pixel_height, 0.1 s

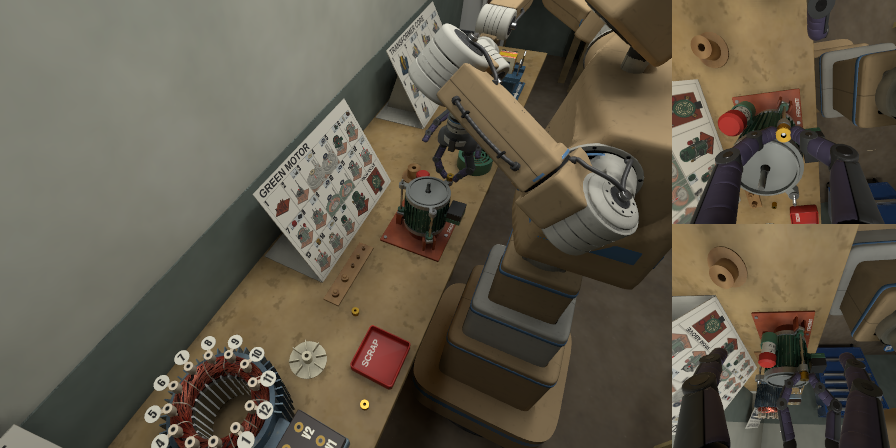R 255 682 845, -30 84 -45, 83 0 -56, 126, tips 0 -75 146, 0 74 147. L 233 691 737, 0 100 0, 82 1 -57, 12, tips 0 14 145, 0 -14 147. Base. Camera 862, -7 76 65, 100 9 0

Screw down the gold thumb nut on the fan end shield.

R451144181500500500499t500500500i500499500 L450174172500507500488t500493497i500514494 B500500500
